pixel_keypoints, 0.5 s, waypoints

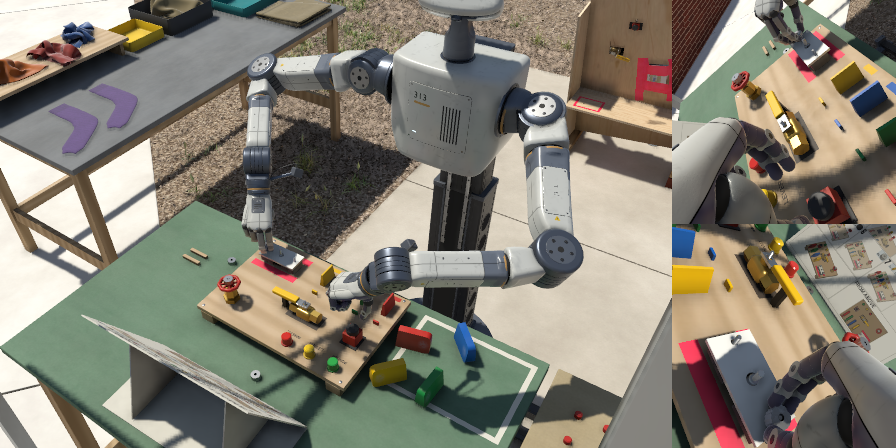R -180 53 1612, 3 76 65, 0 65 -76, 14, tips 14 32 124, 24 59 125, 7 62 125, -10 42 56, -22 42 51. L 35 188 1346, 2 75 66, 82 36 -44, 41, tips 15 -19 124, 24 -75 126, 7 -74 125, -10 -40 66, -22 -39 60. Base. Camera 2013, -3 -76 -65

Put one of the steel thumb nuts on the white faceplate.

R426476499434527494427531505t502510497i499495498m500495498r500500500l501499500 L515567501527635500503616502t500500500i500500500m500500500r500500500l500500500 B500500500
